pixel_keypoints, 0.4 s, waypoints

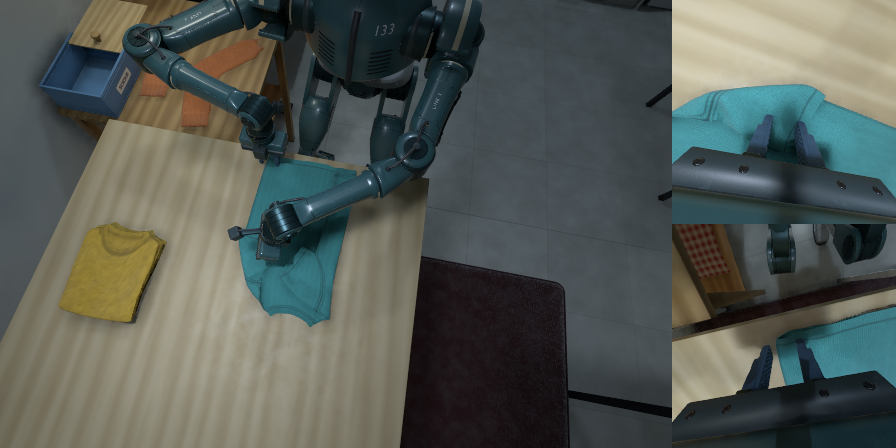R -185 -178 979, -3 34 94, 98 19 -4, 33. L -189 54 892, -40 29 87, 5 -94 33, 31. Base. Camera 884, 4 -33 -94

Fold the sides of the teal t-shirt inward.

R426369504430404503437405505 L437513504426519501424542505 B500500500
